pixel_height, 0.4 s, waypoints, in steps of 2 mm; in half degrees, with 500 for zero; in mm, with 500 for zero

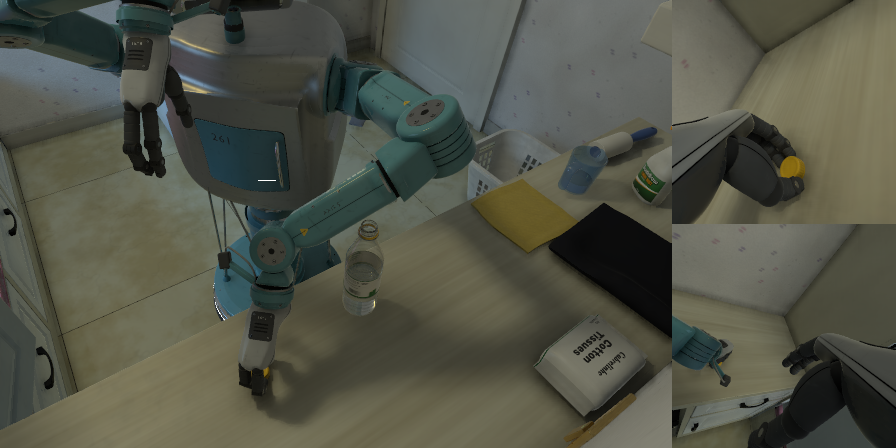R -210 401 510, 9 100 1, -18 2 -98, 89, tips 15 -5 124, 21 99 125, 4 98 125. L -97 722 335, 0 100 0, 12 0 99, 22, tips 15 -27 124, 24 -65 125, 5 -64 125. Camera 1577, 3 74 67, 100 -4 0

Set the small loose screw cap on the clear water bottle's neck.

R173193558501491467499t500500501i500499500m500499500 L259369427500501499485t503473490i498515495m500513494
